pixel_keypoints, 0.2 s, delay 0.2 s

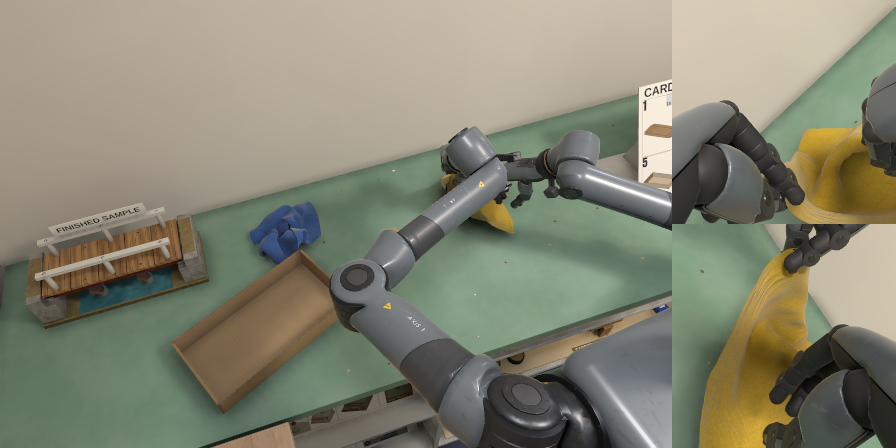R 401 -55 1248, 7 63 77, -78 -45 44, 17, tips 17 32 123, 25 65 125, 6 65 125, -15 70 122. L 280 -97 1199, 14 63 77, 8 77 -64, 0, tips 8 -47 121, 23 -41 121, 6 -46 63, -14 -43 56. Camera 1027, -7 -63 -77

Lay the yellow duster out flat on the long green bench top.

R672434515676494510650479517t500484501i501511499m500512499r500508499 L626374500t509492498i500505497m500501500r500500500
